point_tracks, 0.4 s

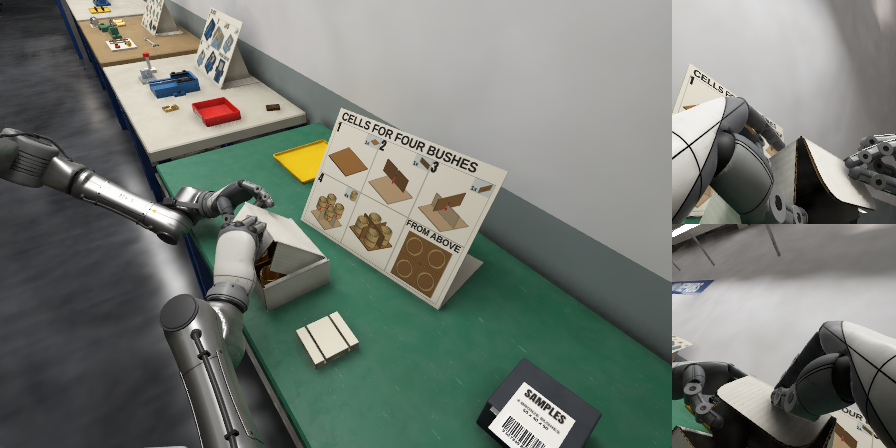R -163 18 714, 12 -24 96, 6 -97 -25, 0, tips 19 51 133, 17 62 137, 7 47 80, -11 43 71. L -170 -14 804, 63 59 -51, -64 76 8, 46, tips 12 -8 134, 17 -93 136, 7 -47 81, -11 -43 71. Base. Camera 624, 0 -78 -63
0: (223.3, 252.7, 0.599)
1: (248.9, 237.8, 0.717)
2: (248.9, 227.6, 0.712)
3: (0.019, 0.051, 0.133)
4: (0.017, 0.062, 0.137)
5: (0.007, 0.047, 0.080)
6: (-0.011, 0.043, 0.071)
10: (227.7, 186.3, 0.864)
11: (245.7, 228.3, 0.806)
12: (265.0, 204.7, 0.801)
13: (0.012, -0.008, 0.134)
14: (0.017, -0.093, 0.136)
15: (0.007, -0.047, 0.081)
16: (-0.011, -0.043, 0.071)
base: (0.000, 0.000, 0.000)

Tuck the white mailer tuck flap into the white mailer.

0: (227.6, 255.4, 0.616)
1: (256.0, 241.0, 0.733)
2: (256.5, 231.1, 0.728)
3: (0.020, 0.060, 0.130)
4: (0.020, 0.044, 0.131)
5: (0.007, 0.047, 0.074)
6: (-0.011, 0.044, 0.066)
10: (231.2, 180.8, 0.867)
11: (245.6, 225.0, 0.812)
12: (263.9, 205.5, 0.802)
13: (0.012, -0.013, 0.134)
